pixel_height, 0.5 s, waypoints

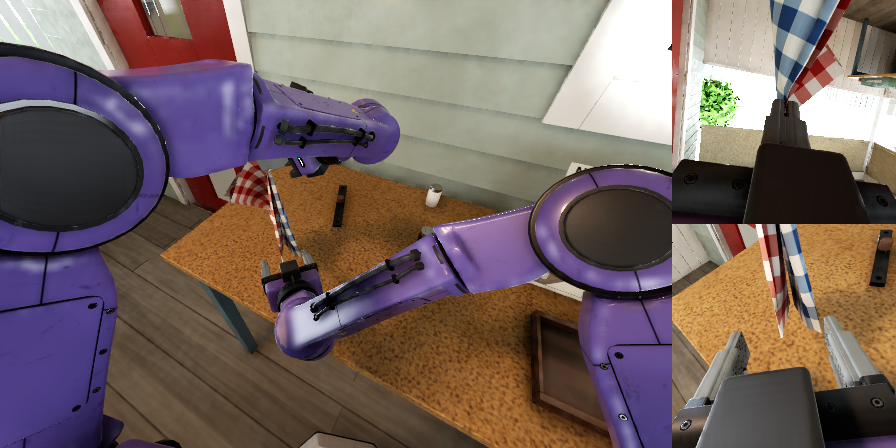R -108 450 337, -32 39 86, 94 0 35, 75. L -132 257 430, -87 41 29, -31 0 -95, 2. Base. Camera 574, 0 70 71, 100 0 0

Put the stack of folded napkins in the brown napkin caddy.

R289255115505494501500 L265160317500500500498 B500500500
